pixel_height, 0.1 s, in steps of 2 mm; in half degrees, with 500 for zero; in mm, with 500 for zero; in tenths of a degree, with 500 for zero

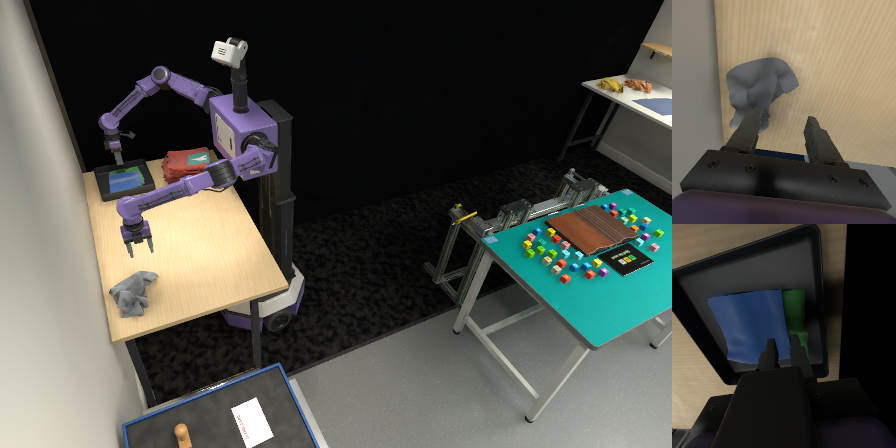R -988 1324 1921, 5 99 -9, -45 10 89, 20. L -635 1238 1215, 0 100 0, 89 0 46, 60. Base. Camera 2219, 5 65 76, 100 -8 0

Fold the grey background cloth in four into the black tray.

R119157461509500505500 L140250490 B500500500
